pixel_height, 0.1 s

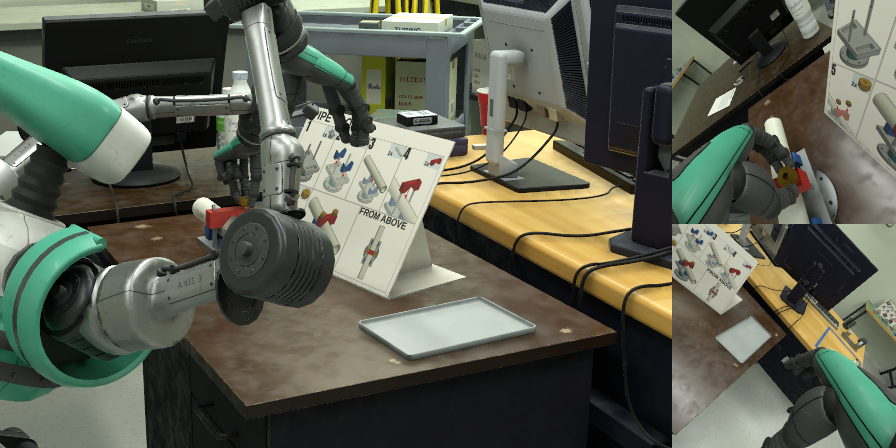R -26 315 1403, 0 100 0, 77 0 64, 96, tips 15 -12 123, 21 106 124, 4 106 125, -13 107 122, -28 104 102. L -161 553 1988, 0 100 0, 54 0 -84, 18, tips 15 -30 124, 24 -63 125, 6 -64 125, -10 -43 56, -22 -42 51. Base. Camera 700, 0 29 96, 100 0 0

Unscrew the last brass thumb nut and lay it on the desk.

R313140385 L246197146500490500501t500501500i500499500m500499500r500501500l500500500 B500500500
